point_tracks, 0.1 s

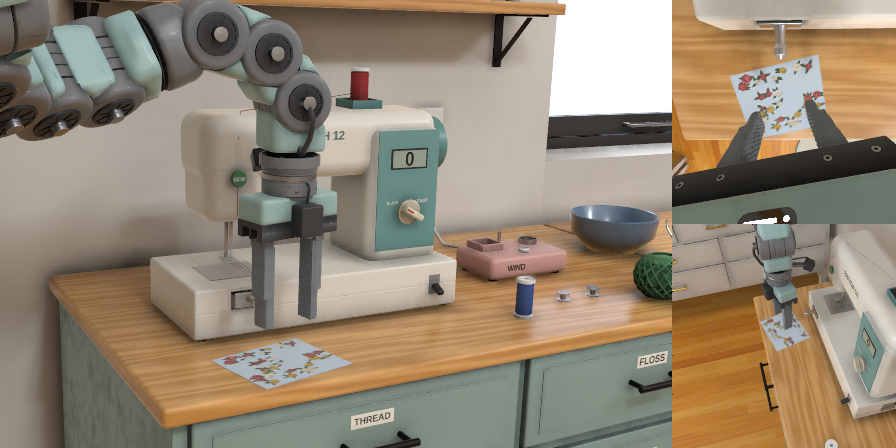R -59 104 1093, -3 97 22, 75 -12 65, 54. Camera 407, 3 -98 -22
0: (287.6, 212.1, 1.067)
1: (260.1, 316.9, 1.069)
2: (309.2, 305.5, 1.117)

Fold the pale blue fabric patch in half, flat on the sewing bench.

0: (284.1, 238.4, 1.070)
1: (257.0, 342.8, 1.073)
2: (306.1, 330.2, 1.121)
